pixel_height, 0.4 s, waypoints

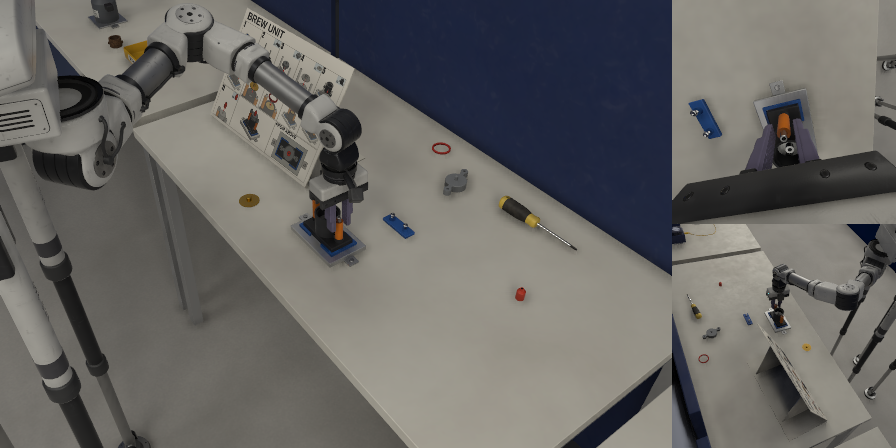R 6 908 1036, 0 100 0, -82 0 -57, 26. Base. Camera 988, 0 66 75, 100 0 0

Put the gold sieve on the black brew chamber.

R333207111 B500500500
